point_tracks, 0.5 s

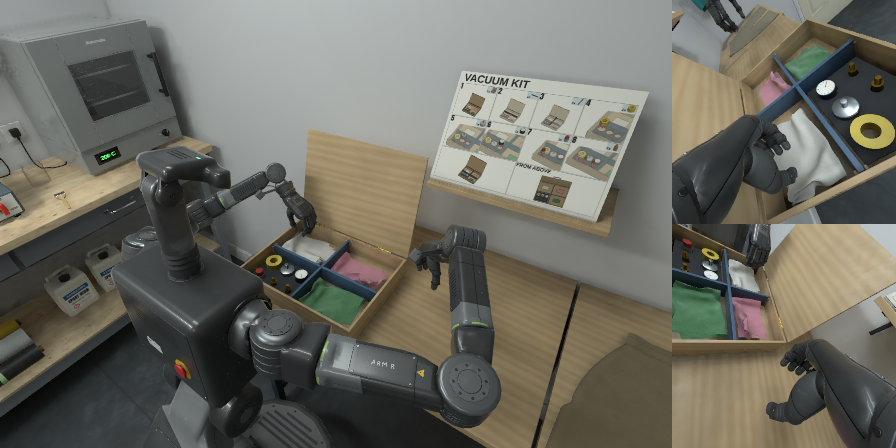R 244 137 981, 6 80 60, -25 -57 78, 58, tips 15 10 125, 21 83 125, 4 83 125, -12 83 122, -28 86 110. L -130 23 1321, -1 77 64, -82 -38 44, 27, tips 15 -26 124, 21 -68 126, 4 -68 125, -12 -69 121, -28 -70 109. Base. Camera 903, -6 -80 -60
0: (431.1, 239.9, 0.909)
1: (433.4, 285.0, 0.950)
2: (420.5, 264.9, 1.012)
3: (0.015, 0.010, 0.125)
4: (0.021, 0.083, 0.125)
5: (0.004, 0.083, 0.125)
6: (-0.012, 0.083, 0.122)
7: (-0.028, 0.086, 0.110)
10: (296.8, 202.4, 1.244)
11: (293.7, 226.8, 1.331)
12: (303.9, 231.9, 1.310)
13: (0.015, -0.026, 0.124)
14: (0.021, -0.068, 0.126)
15: (0.004, -0.068, 0.125)
16: (-0.012, -0.069, 0.121)
17: (-0.028, -0.070, 0.109)
base: (0.000, 0.000, 0.000)

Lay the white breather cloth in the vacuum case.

0: (431.1, 240.0, 0.909)
1: (433.4, 285.0, 0.950)
2: (420.4, 264.9, 1.012)
5: (0.004, 0.084, 0.125)
6: (-0.012, 0.084, 0.122)
7: (-0.028, 0.085, 0.109)
10: (299.1, 195.0, 1.227)
11: (297.9, 221.6, 1.311)
12: (308.4, 225.6, 1.289)
